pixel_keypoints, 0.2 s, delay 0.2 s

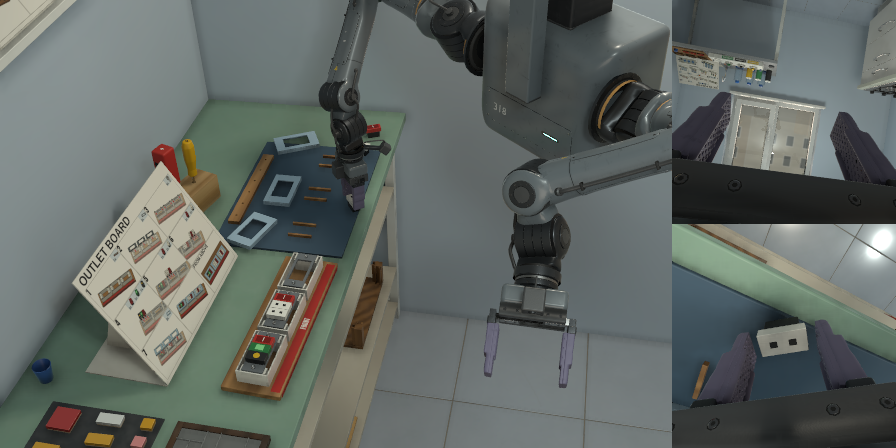R 44 -67 2275, 6 78 62, 38 55 -74, 57. L 271 212 1289, -19 92 -34, 96 11 -24, 94. Base. Camera 1403, -7 -78 -62

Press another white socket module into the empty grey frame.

R514401500513454494519465507 L697601500 B500500500
